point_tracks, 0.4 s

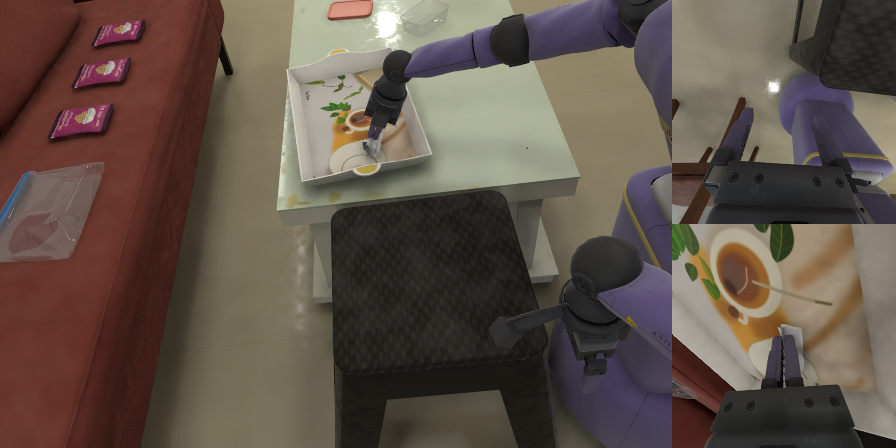R 82 -198 1236, -22 57 79, 95 32 3, 2. L 294 159 697, 16 65 74, -2 -75 66, 68. Camera 826, -16 -65 -74
0: (389.4, 89.3, 1.141)
1: (368.4, 129.7, 1.236)
2: (377.9, 133.0, 1.236)
10: (594.0, 299.5, 0.607)
11: (566.2, 322.3, 0.726)
12: (588.0, 387.6, 0.668)

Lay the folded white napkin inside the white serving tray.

0: (389.0, 89.8, 1.140)
1: (368.4, 130.4, 1.234)
2: (377.1, 133.4, 1.235)
10: (594.1, 299.6, 0.607)
11: (566.2, 322.3, 0.726)
12: (588.0, 387.6, 0.668)
